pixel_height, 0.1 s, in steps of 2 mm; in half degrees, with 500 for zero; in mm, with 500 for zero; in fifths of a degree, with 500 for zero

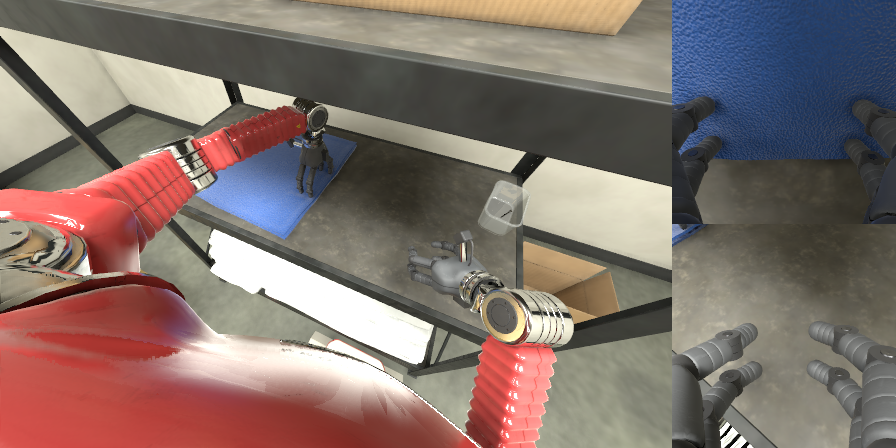R 204 475 253, -18 65 73, 97 1 23, 40, tips 18 -28 147, 18 28 147, -18 27 147, -18 -27 147. L -67 558 582, 0 100 1, 49 -1 87, 108, tips 19 62 147, 18 -62 146, -18 -62 146, -18 62 147. Head 25 54. Camera 1436, 0 81 58, 100 0 0

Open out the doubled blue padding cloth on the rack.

R424254481500500500501t500500500i500500500m500500500r500500500 L320182438500500500501t499501500i500500501m500501500r500500500
